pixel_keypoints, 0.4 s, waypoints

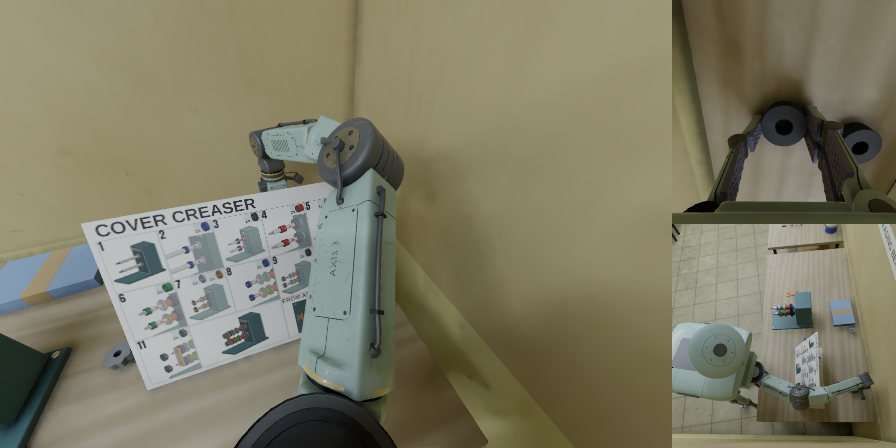R -178 -21 735, 0 77 64, 43 58 -69, 52. Base. Head -12 40. Camera 478, 0 -76 -64

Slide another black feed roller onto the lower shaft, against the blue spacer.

R438433483442475480447490489
